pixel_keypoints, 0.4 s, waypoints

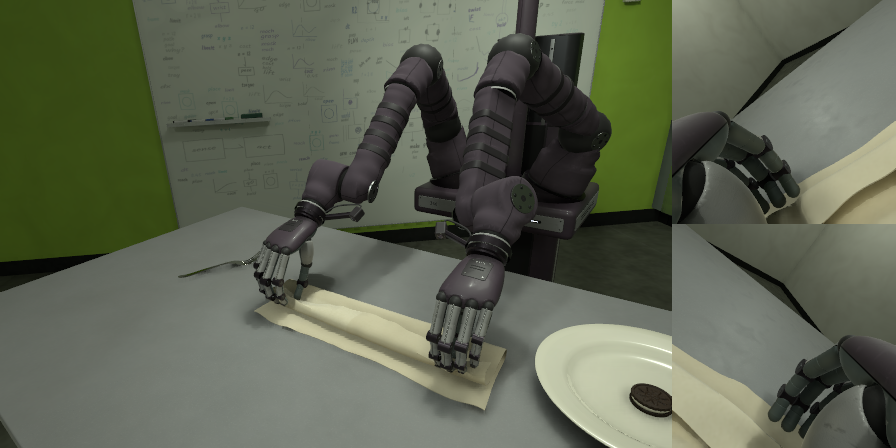R -88 137 791, -10 98 15, -59 6 -81, 28, tips 15 21 139, 21 63 140, 4 63 141, -13 64 136, -28 67 121. L 166 191 607, -10 98 16, 60 -7 80, 28, tips 15 -21 139, 21 -64 141, 4 -63 140, -13 -64 136, -28 -67 121. Camera 432, -5 -93 -36

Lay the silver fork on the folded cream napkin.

R455469478459560482440567474t500500500i500500500m500499500r500500500l500500500 L629516463622633464611646467t500500500i500501500m500500500r500500500l500500500
